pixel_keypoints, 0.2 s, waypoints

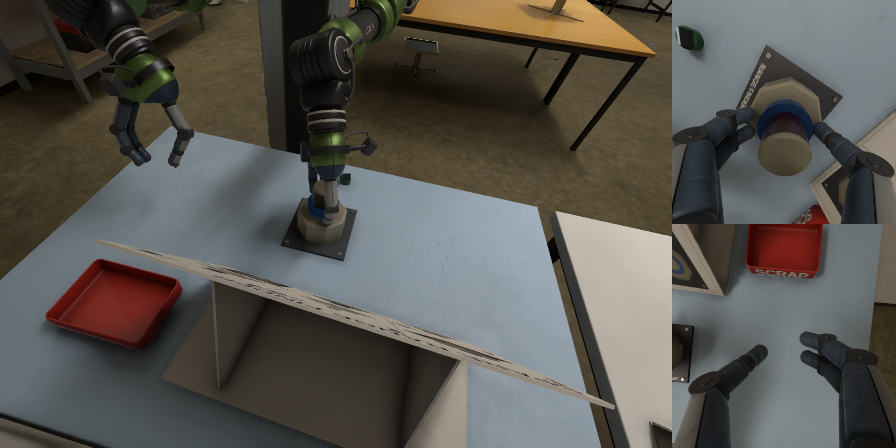R -302 -115 539, -10 89 44, -99 -10 -4, 35, tips 0 -27 145, 12 25 147, -12 25 147. L -23 -42 597, -8 64 76, 22 76 -62, 64, tips 0 41 145, 12 -40 147, -12 -40 147. Base. Camera 1316, 9 -66 -75

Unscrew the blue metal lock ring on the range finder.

R311282500t500500499i500500500m500500500 L490386500484492491488442504t500500500i500499500m500501500 B500500500
